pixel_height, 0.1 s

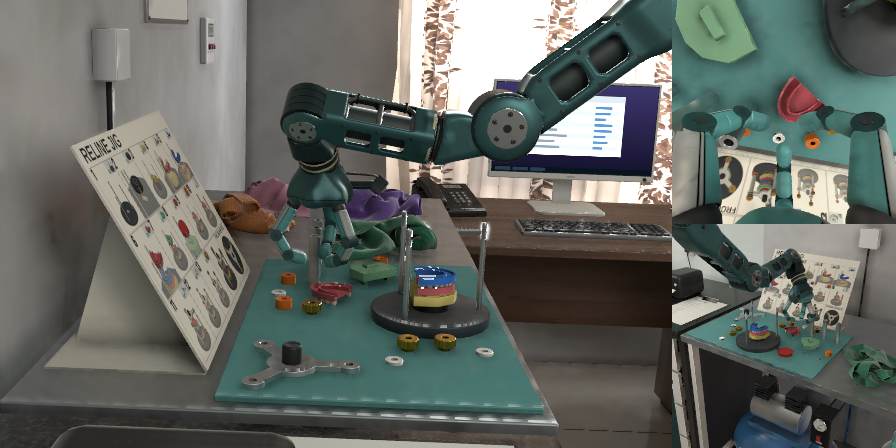R -15 342 1201, 0 100 0, -28 0 -96, 36, tips 0 -27 136, 22 13 136, -22 13 136. Base. Camera 400, 1 23 97, 100 -3 0

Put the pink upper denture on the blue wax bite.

R317264055500500500499t500500500i499500500m501499500 B500500500
